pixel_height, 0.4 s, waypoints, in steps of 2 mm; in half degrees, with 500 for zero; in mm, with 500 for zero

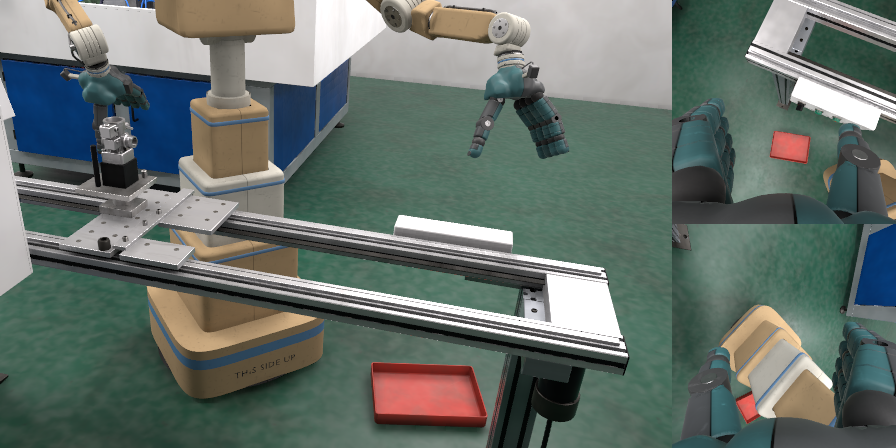R -591 546 1689, 2 90 44, 20 -44 88, 156, tips 0 -96 181, 43 93 184, 14 93 184, -14 93 184, -43 93 184. L 429 449 1343, 9 88 -46, -98 0 -17, 156, tips 0 97 180, 43 -93 183, 14 -93 183, -14 -93 183, -43 -93 183. Camera 1367, 2 44 90, 100 -5 0

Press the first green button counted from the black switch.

R119152364t500500500i500500500m500500500r500500500l500500500 L507184412
